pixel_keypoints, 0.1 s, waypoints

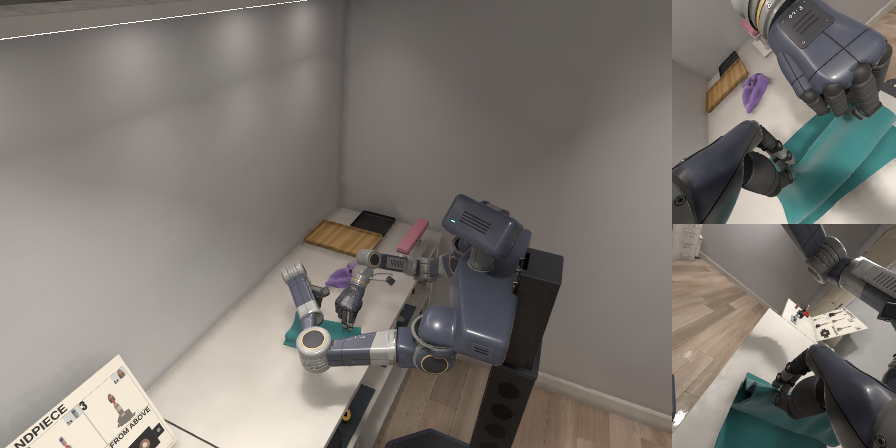R 45 344 1528, -13 94 33, -47 23 -85, 2, tips 15 33 125, 24 51 126, 7 50 126, -10 43 56, -22 42 51. L -81 316 1575, -10 92 39, -50 29 -82, 0, tips 14 -34 124, 24 -49 125, 7 -49 125, -10 -43 56, -22 -42 51. Base. Camera 1179, 2 -86 -51

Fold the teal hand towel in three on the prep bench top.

R518604506515649504513651510t502516495i498494497m499493497r500500500l500500501 L480590506476635510477633504t502487496i498506498m499506497r500500500l501501500 B500500500
